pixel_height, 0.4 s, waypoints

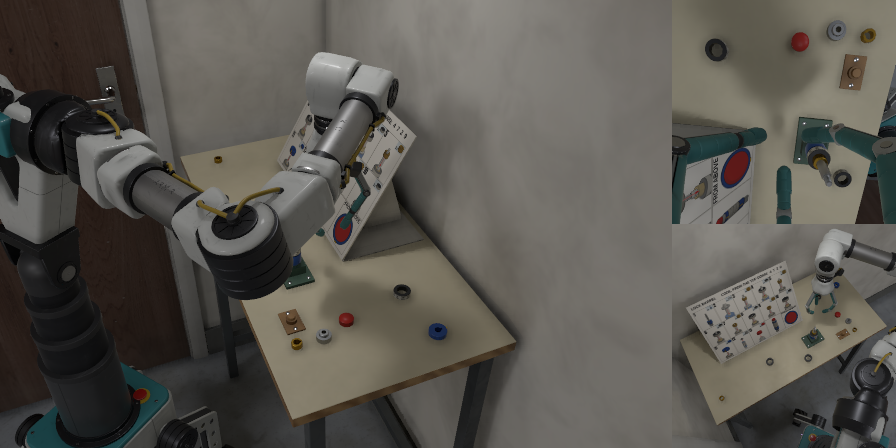R -10 731 948, -3 100 2, -100 -3 2, 40, tips 0 -26 200, 23 13 199, -22 13 200. Base. Camera 875, 0 61 79, 100 0 0

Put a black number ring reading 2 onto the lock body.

R395257089498440497506t500497500i503501500m497502500 B500500500
